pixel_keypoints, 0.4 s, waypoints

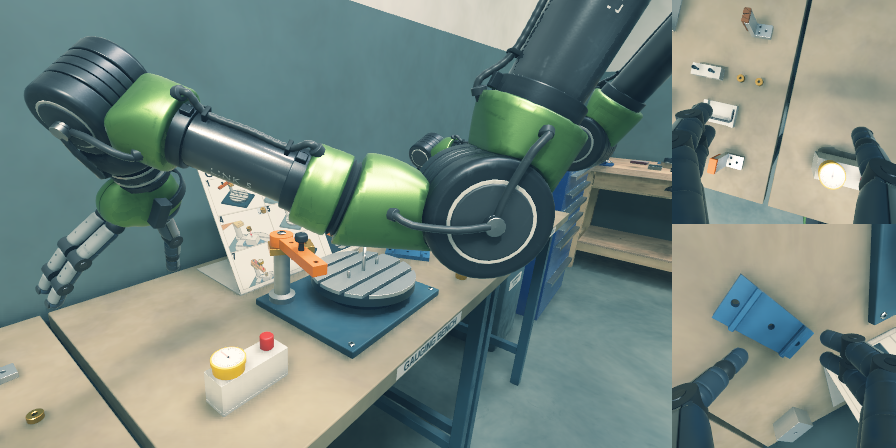R 210 21 1096, -36 89 29, -79 -13 -60, 68, tips 0 -43 146, 12 42 147, -12 42 147. L -268 62 481, -44 80 40, 54 -11 83, 126, tips 0 75 145, 12 -74 147, -12 -74 147. Base. Camera 427, 3 -95 -31

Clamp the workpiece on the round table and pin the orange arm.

R580456503575510519568524488t500499500i500500500m500500500 L308453500
